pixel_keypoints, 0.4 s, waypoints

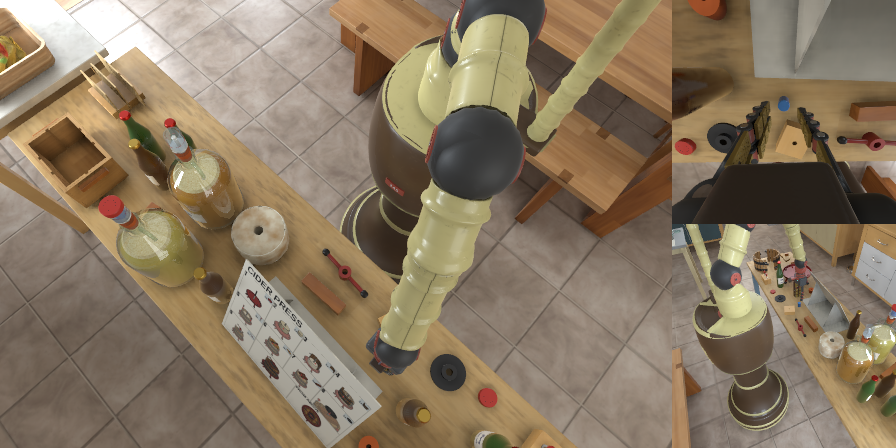R 112 323 1050, 0 36 93, -74 -63 24, 44. Base. Camera 1191, 0 -36 -93

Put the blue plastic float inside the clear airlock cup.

R548692549552709545535686543 B500500500
